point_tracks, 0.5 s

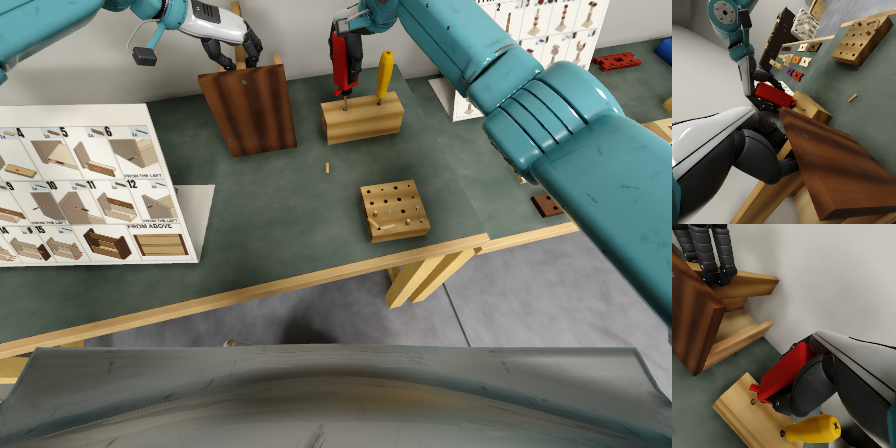R 17 -323 603, -9 46 89, -40 -83 39, 35, tips 4 22 123, 23 70 125, 3 75 126. L -184 -308 573, 3 15 99, -97 24 -1, 11, tips 15 -34 124, 21 -59 124, 4 -61 124. Base. Head 0 62. Camera 1363, 0 -47 -88
0: (351.1, 0.7, 0.497)
1: (348.7, 75.0, 0.592)
2: (337.7, 58.2, 0.614)
3: (0.004, 0.022, 0.123)
4: (0.023, 0.070, 0.125)
5: (0.003, 0.075, 0.126)
10: (213.9, 12.8, 0.455)
11: (233.0, 67.6, 0.573)
12: (248.7, 63.8, 0.573)
13: (0.015, -0.034, 0.124)
14: (0.021, -0.059, 0.124)
15: (0.004, -0.061, 0.124)
base: (0.000, 0.000, 0.000)
head: (0.000, 1.084)

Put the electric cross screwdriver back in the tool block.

0: (350.4, 10.4, 0.510)
1: (346.7, 79.3, 0.608)
2: (338.9, 67.4, 0.624)
3: (0.009, 0.047, 0.117)
4: (0.022, 0.056, 0.121)
5: (0.003, 0.062, 0.122)
10: (213.4, 12.4, 0.453)
11: (235.7, 66.7, 0.572)
12: (245.7, 64.3, 0.572)
13: (0.022, -0.072, 0.104)
14: (0.019, -0.027, 0.105)
15: (0.005, -0.046, 0.116)
